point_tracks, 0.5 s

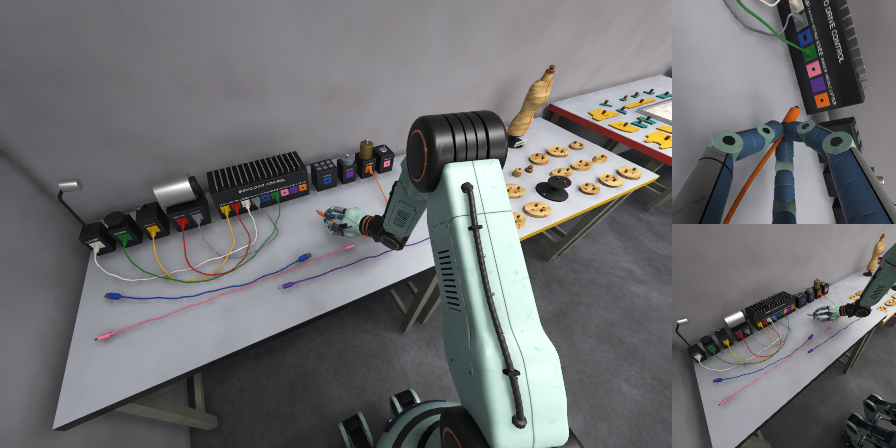R -22 -22 853, -71 -17 68, 37 -91 16, 3, tips 0 -10 148, 7 4 147, -9 6 148. Base. Camera 681, 0 -67 -75
0: (356.4, 222.5, 0.772)
1: (326.8, 219.5, 0.851)
2: (329.5, 213.1, 0.855)
3: (0.000, -0.010, 0.148)
4: (0.007, 0.004, 0.147)
5: (-0.009, 0.006, 0.148)
base: (0.000, 0.000, 0.000)

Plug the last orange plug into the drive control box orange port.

0: (345.3, 218.9, 0.779)
1: (323.5, 211.2, 0.874)
2: (326.9, 206.3, 0.875)
3: (0.000, -0.008, 0.147)
5: (-0.007, 0.004, 0.147)
